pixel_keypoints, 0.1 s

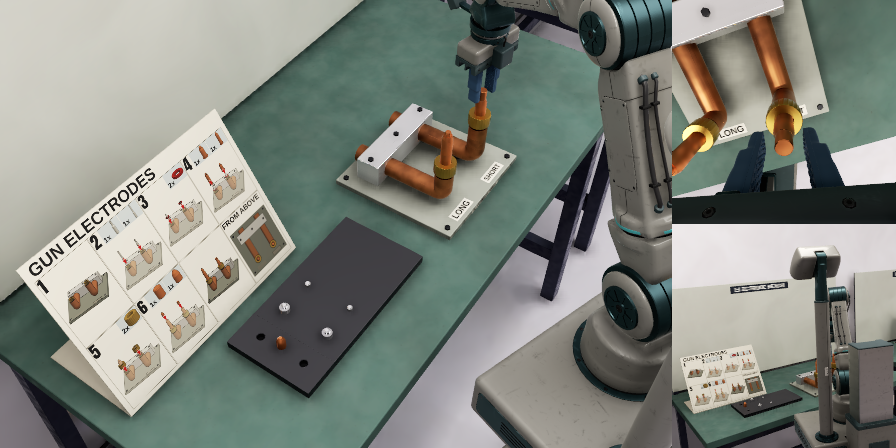R 266 -243 1489, 4 67 75, 75 -51 42, 33. Camera 1979, -3 -66 -75

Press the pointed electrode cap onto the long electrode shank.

R650202485633296486654277486
